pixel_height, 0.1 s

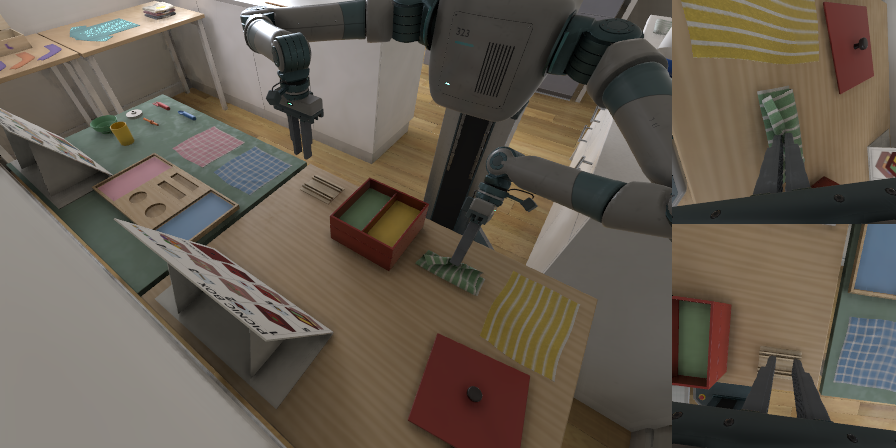R -106 533 747, -1 100 0, -79 -1 61, 25. L 294 687 483, -36 81 -46, -50 -59 -64, 5. Base. Camera 722, -2 75 67, 100 3 0

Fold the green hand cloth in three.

L456259035499500500499 B500500500
